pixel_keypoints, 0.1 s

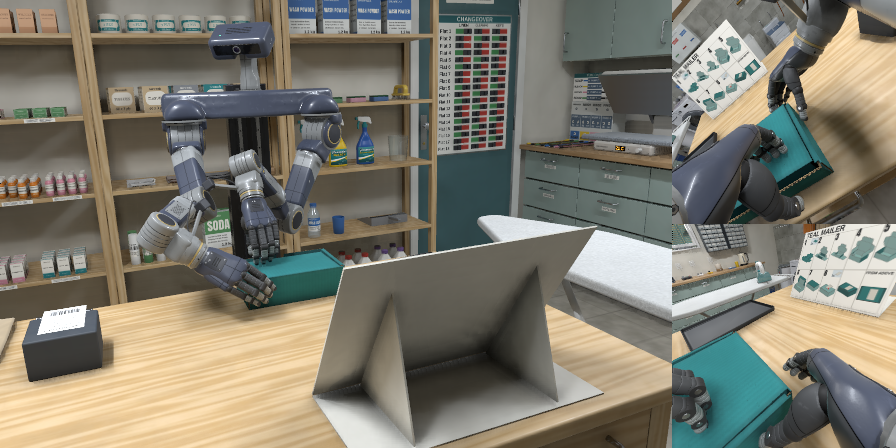R -186 135 1226, 41 54 74, 81 16 -56, 90, tips 15 -6 125, 21 99 125, 4 99 126, -12 100 121, -27 99 105. L -201 76 1355, 2 96 26, -37 -24 90, 63, tips 15 -8 124, 21 -85 126, 4 -86 125, -13 -86 122, -27 -88 109. Base. Camera 1347, -3 -97 -25

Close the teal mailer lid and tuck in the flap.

R387549499400581497434596500t500500500i500499501m500500500r500500500l500500500 L416481500415541505424559501t500500500i500499500m500499502r500500500 B500500500
